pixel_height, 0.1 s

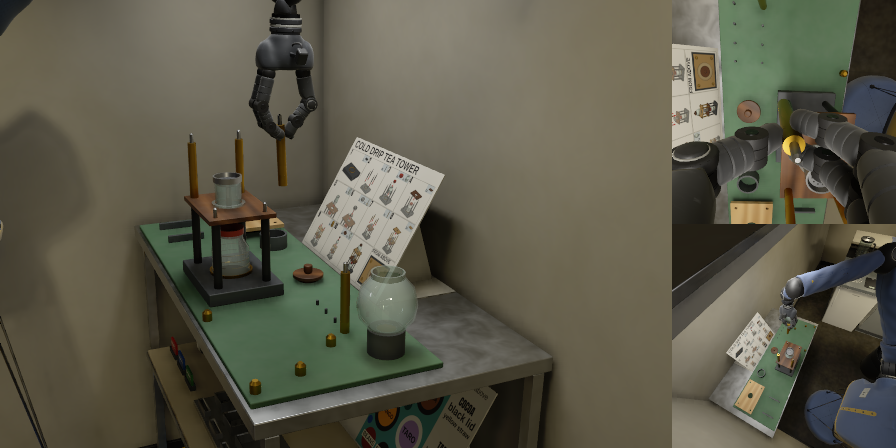R -98 274 1452, -3 100 -2, -92 -4 -40, 3, tips 0 -11 176, 15 14 177, -15 15 178. Base. Camera 643, 0 31 95, 100 -1 0

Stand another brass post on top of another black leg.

R271126367501500501497t500512495i500491497m500491497 B500500500
